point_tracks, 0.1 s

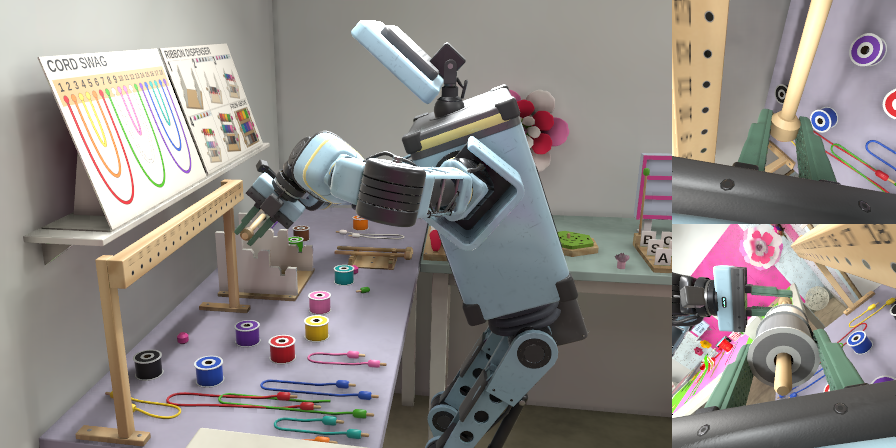R -150 -42 1510, -18 33 -93, -84 44 32, 57. L -184 21 1340, -65 70 28, 75 66 9, 24. Base. Camera 685, -2 -96 -29
0: (283.5, 190.6, 1.621)
1: (283.7, 197.6, 1.498)
2: (257.1, 212.4, 1.522)
10: (282.5, 191.2, 1.307)
11: (253.8, 240.1, 1.342)
12: (237.6, 226.1, 1.338)
base: (0.000, 0.000, 0.000)

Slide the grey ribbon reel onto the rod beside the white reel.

0: (283.5, 190.6, 1.621)
1: (286.7, 195.9, 1.495)
2: (254.1, 214.1, 1.525)
10: (282.4, 191.3, 1.307)
11: (249.3, 236.4, 1.341)
12: (241.9, 230.0, 1.339)
